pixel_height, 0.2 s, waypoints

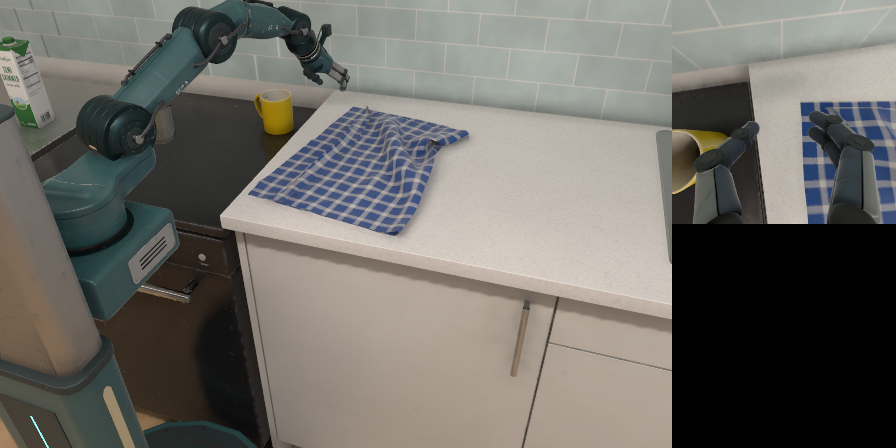R -36 559 1368, 33 78 53, 88 -5 -48, 50, tips 0 -33 122, 10 32 123, -10 32 123. Camera 699, -2 58 81, 100 4 0

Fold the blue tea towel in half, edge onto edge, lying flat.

R328086146485501510491t500505500i500495500m500495500
